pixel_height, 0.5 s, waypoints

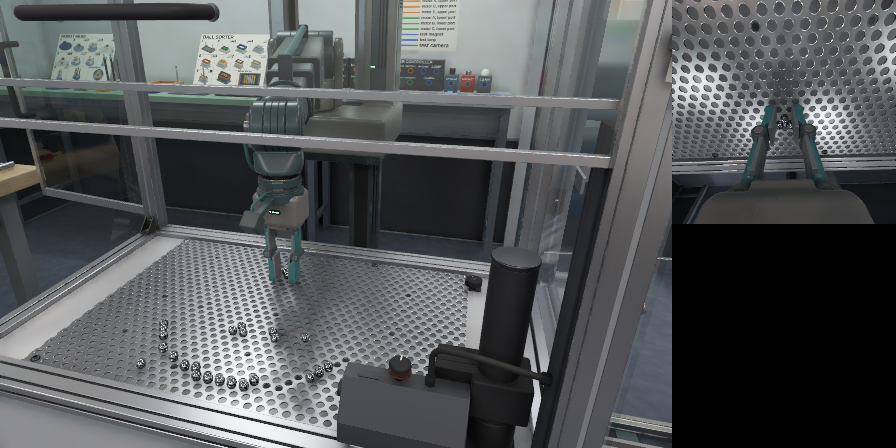R -82 362 659, 0 100 0, -96 0 28, 19. Camera 382, 0 39 92, 100 0 0

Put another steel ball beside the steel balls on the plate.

R287271050501498500500
